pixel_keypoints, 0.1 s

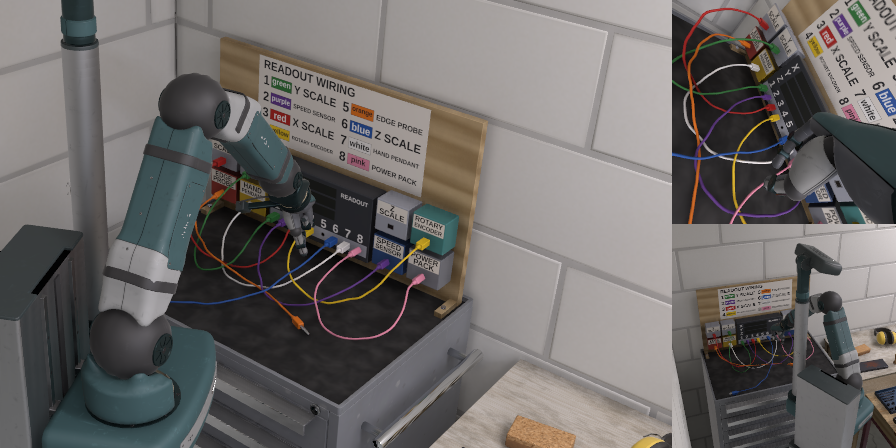R -59 34 1990, 17 85 50, 17 -52 84, 6, tips 15 20 124, 20 43 118, 5 40 64. Base. Camera 1118, 6 -87 -48

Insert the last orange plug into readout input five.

R463449496466536497470527494t500500500i500500500m500500501 B500500500
